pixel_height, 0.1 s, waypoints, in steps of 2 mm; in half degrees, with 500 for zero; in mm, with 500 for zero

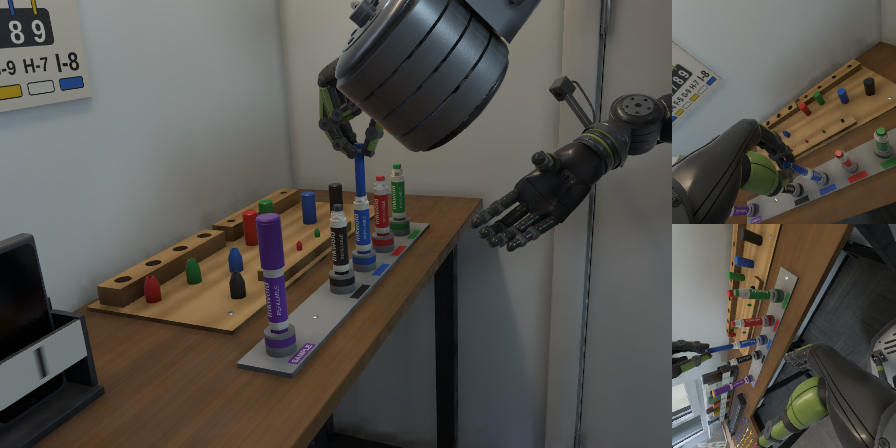R 200 212 743, -67 -8 -74, -49 79 37, 96, tips 15 -12 123, 21 106 124, 4 106 125, -13 107 122, -28 104 102. L 18 140 744, -1 100 -1, 94 1 -33, 3, tips 15 -36 124, 23 -55 126, 6 -54 125, -10 -43 56, -22 -42 51. Camera 1045, -2 30 95, 100 6 0

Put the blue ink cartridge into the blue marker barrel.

R508193416501500500500t500500500 L357151449500500500498t502492498i499506498m500501499r500500500l500500500
